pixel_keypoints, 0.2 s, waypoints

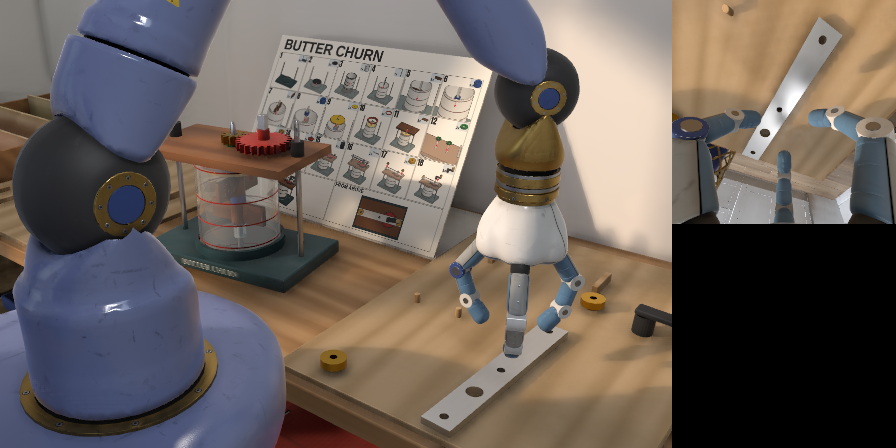R 182 109 771, 1 92 40, 73 26 -63, 59, tips 0 -37 138, 33 19 139, -33 19 140. Base. Camera 475, -1 -92 -39

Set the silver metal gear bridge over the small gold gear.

R681523509638658510708701506t500499501i500500500m500500500
